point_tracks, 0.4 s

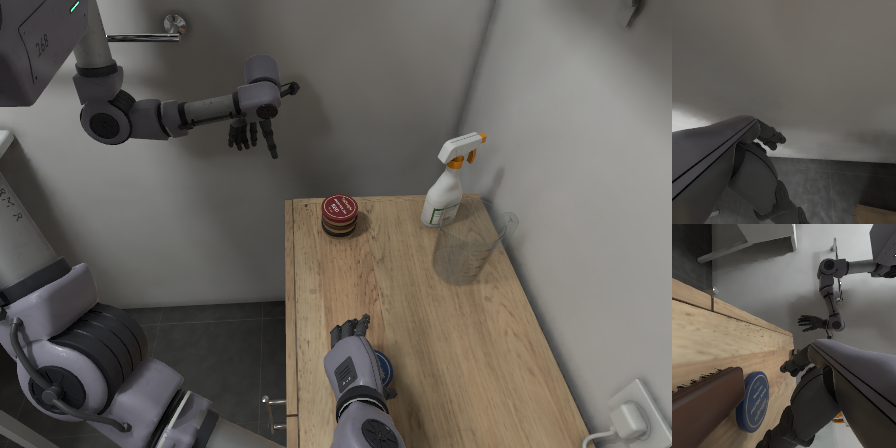R 50 224 683, 47 15 87, -60 -67 44, 90, tips 15 -7 124, 25 96 127, 5 101 125, -16 100 121, -39 98 105. L -189 -191 1092, 11 83 54, 64 35 -68, 96, tips 15 12 123, 26 -105 124, 5 -106 125, -16 -106 122, -40 -102 103. Camera 712, 4 -68 -73
0: (330.6, 376.1, 0.579)
1: (389.6, 393.2, 0.659)
2: (345.4, 336.9, 0.708)
3: (0.015, -0.007, 0.124)
4: (0.025, 0.096, 0.127)
5: (0.005, 0.101, 0.125)
6: (-0.016, 0.100, 0.121)
7: (-0.039, 0.098, 0.105)
10: (250.2, 101.0, 1.027)
11: (273.1, 153.2, 1.052)
12: (249.2, 142.5, 1.131)
13: (0.015, 0.012, 0.123)
14: (0.026, -0.105, 0.124)
15: (0.005, -0.106, 0.125)
16: (-0.016, -0.106, 0.122)
17: (-0.040, -0.102, 0.103)

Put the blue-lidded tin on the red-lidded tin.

0: (335.2, 379.7, 0.608)
1: (390.5, 395.4, 0.688)
2: (349.1, 343.0, 0.736)
3: (0.015, -0.003, 0.124)
4: (0.025, 0.100, 0.125)
5: (0.005, 0.097, 0.125)
6: (-0.015, 0.095, 0.121)
7: (-0.039, 0.099, 0.105)
10: (250.3, 101.0, 1.027)
11: (273.2, 153.2, 1.052)
12: (249.2, 142.5, 1.131)
